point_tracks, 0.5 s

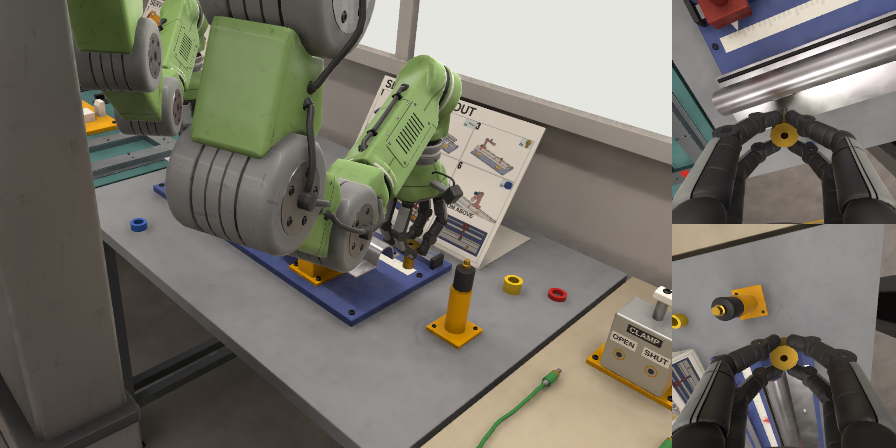R 117 33 1020, -4 88 48, -83 24 -50, 5, tips 19 -11 146, 18 11 145, -18 10 145, -18 -9 145. L -310 -188 1395, -5 87 49, 40 46 -79, 1, tips 19 8 145, 18 -9 145, -18 -10 145, -18 12 145. Base. Camera 693, 5 -87 -49
0: (416.8, 174.5, 0.962)
1: (415.5, 241.7, 1.027)
2: (403.0, 245.8, 1.014)
3: (0.019, -0.011, 0.146)
4: (0.018, 0.011, 0.145)
5: (-0.018, 0.010, 0.145)
6: (-0.018, -0.009, 0.145)
10: (187.9, 81.5, 1.336)
11: (192.6, 137.6, 1.386)
12: (190.4, 134.1, 1.403)
13: (0.019, 0.008, 0.145)
14: (0.018, -0.009, 0.145)
15: (-0.018, -0.010, 0.145)
16: (-0.018, 0.012, 0.145)
base: (0.000, 0.000, 0.000)

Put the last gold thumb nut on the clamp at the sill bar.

0: (352.3, 148.1, 1.041)
1: (348.4, 210.8, 1.108)
2: (348.0, 216.3, 1.091)
3: (0.018, -0.004, 0.143)
4: (0.018, -0.001, 0.140)
5: (-0.018, 0.001, 0.141)
6: (-0.018, 0.001, 0.141)
10: (188.0, 81.3, 1.336)
11: (192.6, 137.4, 1.387)
12: (190.6, 134.1, 1.402)
13: (0.019, 0.003, 0.142)
14: (0.018, 0.001, 0.140)
15: (-0.018, 0.000, 0.140)
16: (-0.018, 0.000, 0.140)
